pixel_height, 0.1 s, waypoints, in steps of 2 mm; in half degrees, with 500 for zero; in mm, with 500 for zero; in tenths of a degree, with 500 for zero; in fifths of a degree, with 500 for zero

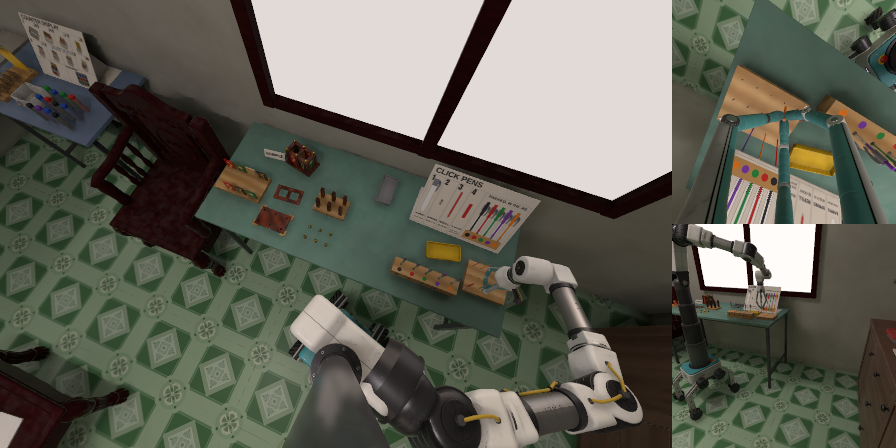R 590 1163 189, 0 100 0, -93 0 38, 1, tips 0 -6 199, 6 4 199, -6 4 199. Base. Head 39 69. Camera 2038, -1 93 36, 100 1 0

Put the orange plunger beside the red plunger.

R484286430500499500499t500509497i488493495m513493495 B500501500
